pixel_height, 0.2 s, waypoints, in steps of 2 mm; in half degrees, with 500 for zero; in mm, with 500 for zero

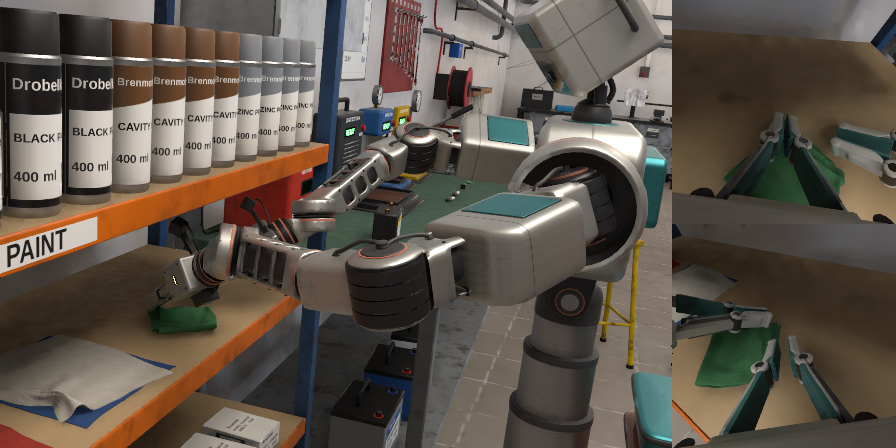R -228 460 1341, -80 54 -24, -34 -9 94, 13. L -286 469 1283, -60 56 58, 67 -5 74, 2. Camera 1424, 2 23 97, 100 -9 0

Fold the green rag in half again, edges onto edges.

R177291478498489505500 L159291485502496508503
